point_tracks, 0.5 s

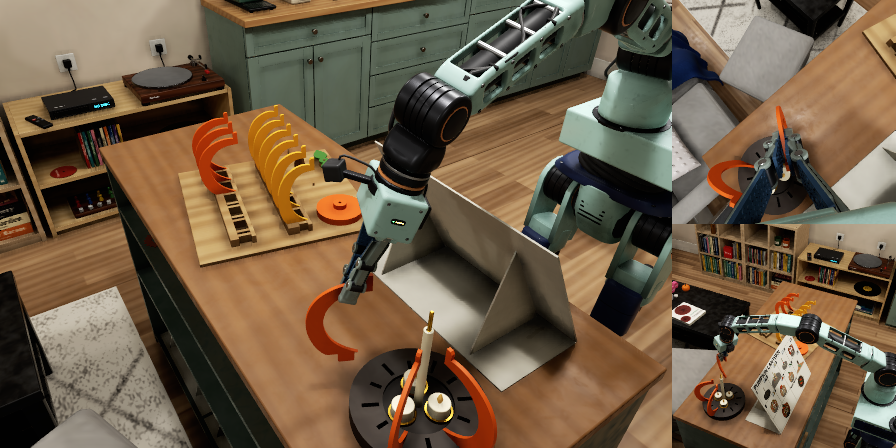R 20 91 746, -32 79 52, -12 -58 81, 5. Base. Camera 716, 0 -82 -58
0: (380.0, 220.0, 0.684)
1: (350.2, 293.1, 0.736)
2: (347.7, 281.3, 0.756)
base: (0.000, 0.000, 0.000)

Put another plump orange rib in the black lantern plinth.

0: (411.6, 264.5, 0.640)
1: (376.9, 337.1, 0.695)
2: (374.8, 326.0, 0.711)
